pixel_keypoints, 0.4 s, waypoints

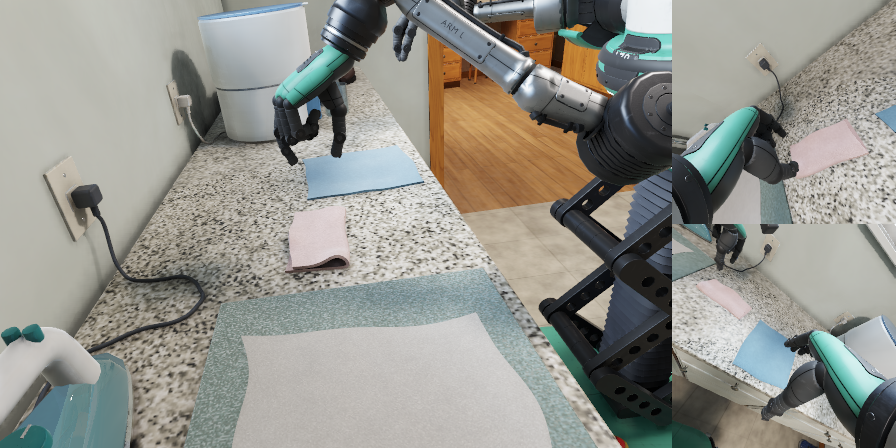R 175 -307 792, 12 87 47, -99 14 0, 96, tips 15 -12 123, 21 106 124, 4 106 125, -13 107 122, -28 104 102. L -30 -98 611, 14 87 47, 98 -17 3, 28, tips 15 -17 124, 15 -77 125, 6 -43 74, -10 -41 66, -21 -39 59. Camera 350, -12 -87 -47

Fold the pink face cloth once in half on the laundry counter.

R597132500630232500565245500 L476228467508369470470376470t500500500i500500500m500500500r500500500l500500500
